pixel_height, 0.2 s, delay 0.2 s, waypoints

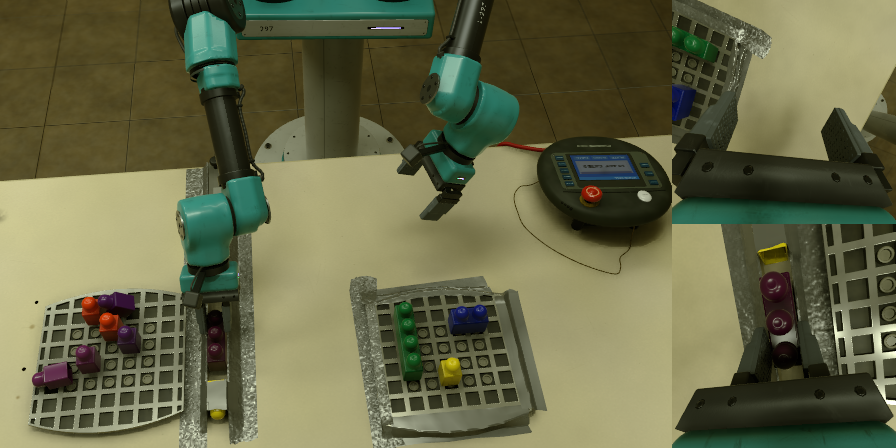R -198 1119 557, 6 82 -57, -100 0 -10, 31. L 157 987 746, -47 87 -17, -33 0 94, 94. Camera 1168, 1 83 56, 100 -1 0

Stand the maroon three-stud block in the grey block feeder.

R215322046500498500470 L419190181
